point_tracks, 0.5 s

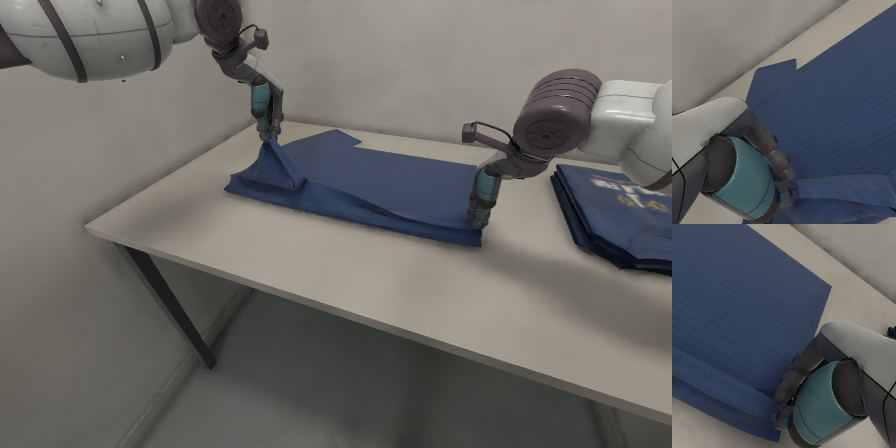R 298 -8 571, -7 87 48, 34 -43 83, 0, tips 23 53 150, 29 72 153, 7 68 152. L -164 -215 651, -5 86 52, -34 47 -81, 0, tips 23 -51 152, 30 -69 155, 6 -62 151. Base. Head 0 40. Camera 1238, 0 -77 -64
0: (496.8, 163.2, 0.514)
1: (476.8, 221.0, 0.563)
2: (475.9, 217.1, 0.580)
3: (0.023, 0.053, 0.150)
4: (0.029, 0.072, 0.153)
5: (0.007, 0.068, 0.152)
10: (262.4, 76.7, 0.589)
11: (264.4, 134.2, 0.643)
12: (269.0, 132.6, 0.659)
13: (0.023, -0.051, 0.152)
14: (0.030, -0.069, 0.155)
15: (0.006, -0.062, 0.151)
base: (0.000, 0.000, 0.000)
head: (0.001, 0.698)

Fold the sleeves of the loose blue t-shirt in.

0: (494.8, 158.6, 0.538)
1: (476.3, 215.6, 0.580)
2: (475.1, 212.4, 0.597)
3: (0.024, 0.067, 0.144)
4: (0.029, 0.058, 0.148)
5: (0.006, 0.066, 0.151)
10: (282.0, 80.4, 0.661)
11: (280.9, 132.0, 0.710)
12: (284.7, 130.9, 0.727)
13: (0.025, -0.071, 0.144)
14: (0.029, -0.051, 0.148)
15: (0.006, -0.061, 0.150)
